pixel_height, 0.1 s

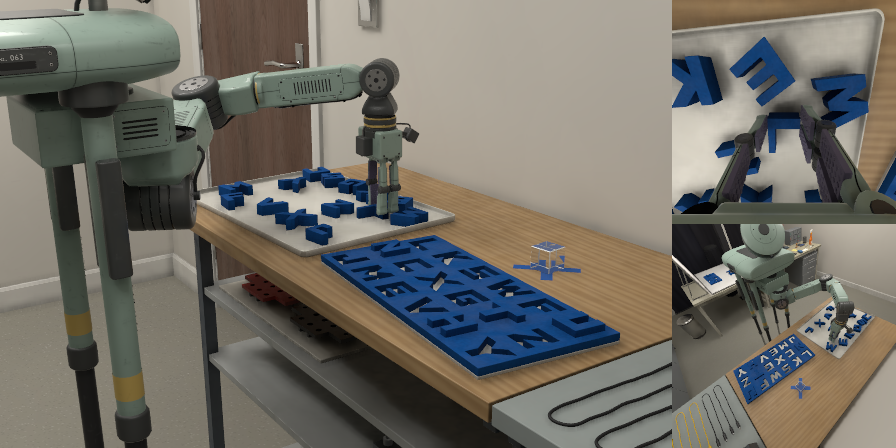R 78 480 1668, 0 100 0, 48 0 -88, 40. Base. Camera 517, -1 30 95, 100 2 0

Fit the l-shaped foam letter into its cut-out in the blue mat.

R379198041500500500499
